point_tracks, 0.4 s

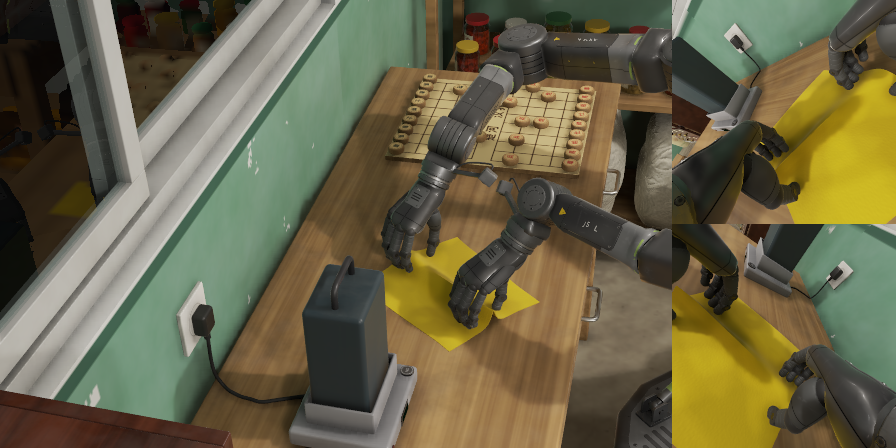R 148 61 1885, 5 83 56, -74 41 -53, 45, tips 15 15 124, 21 75 125, 4 75 125, -12 76 121, -28 75 109. L 242 143 1758, 5 82 57, 93 -24 26, 46, tips 15 -15 124, 21 -77 126, 4 -77 125, -13 -78 122, -27 -78 109. Camera 1153, -7 -82 -57
0: (416.5, 201.2, 1.818)
1: (429.4, 249.4, 1.902)
2: (404.3, 264.5, 1.868)
3: (0.015, 0.015, 0.124)
4: (0.021, 0.075, 0.125)
5: (0.004, 0.075, 0.125)
6: (-0.012, 0.076, 0.121)
7: (-0.028, 0.075, 0.109)
10: (480.3, 250.3, 1.690)
11: (495.9, 302.4, 1.767)
12: (460.5, 312.8, 1.750)
13: (0.015, -0.015, 0.124)
14: (0.021, -0.077, 0.126)
15: (0.004, -0.077, 0.125)
16: (-0.013, -0.078, 0.122)
17: (-0.027, -0.078, 0.109)

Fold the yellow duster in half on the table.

0: (418.8, 200.0, 1.822)
1: (429.0, 249.7, 1.902)
2: (409.0, 261.8, 1.875)
3: (0.015, 0.021, 0.125)
4: (0.021, 0.067, 0.125)
5: (0.004, 0.067, 0.125)
6: (-0.012, 0.068, 0.121)
7: (-0.028, 0.067, 0.109)
10: (484.3, 249.6, 1.691)
11: (496.3, 302.8, 1.767)
12: (467.7, 311.1, 1.753)
13: (0.015, -0.020, 0.124)
14: (0.021, -0.068, 0.126)
15: (0.004, -0.069, 0.125)
16: (-0.013, -0.069, 0.122)
17: (-0.027, -0.071, 0.109)
